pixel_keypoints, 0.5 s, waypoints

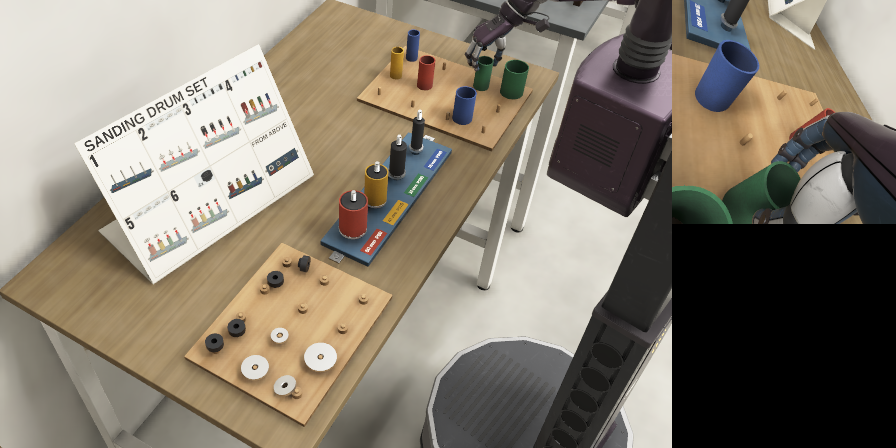R 352 -380 1733, 0 67 75, -97 18 -16, 34, tips 13 15 105, 20 61 106, 5 62 105, -8 34 56, -18 33 51. Base. Camera 1107, 0 -67 -74

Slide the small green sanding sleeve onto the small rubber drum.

R655189496654253496640257497t501521495i499488497m500490497r500500496l501500496 B500500500
